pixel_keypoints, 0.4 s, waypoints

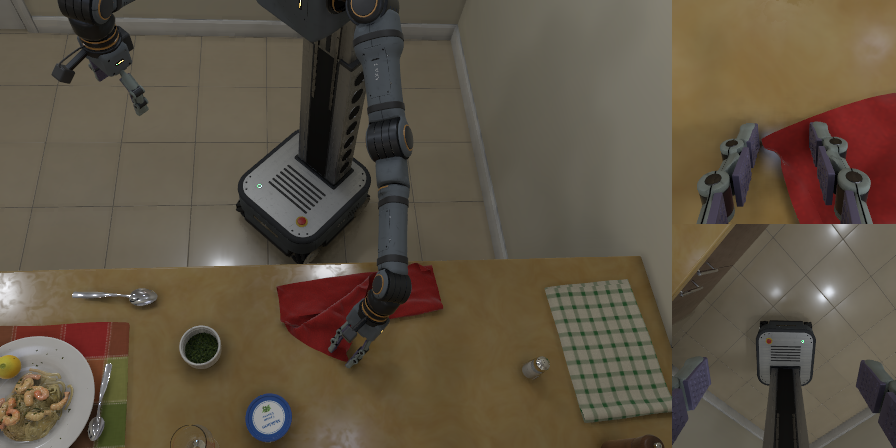R -415 -251 1090, -8 45 89, -75 -62 24, 106. L 18 294 1285, -43 72 55, -74 -62 24, 40. Camera 1295, 8 -45 -89

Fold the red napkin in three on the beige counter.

R270240500 L528637503497676501511695505
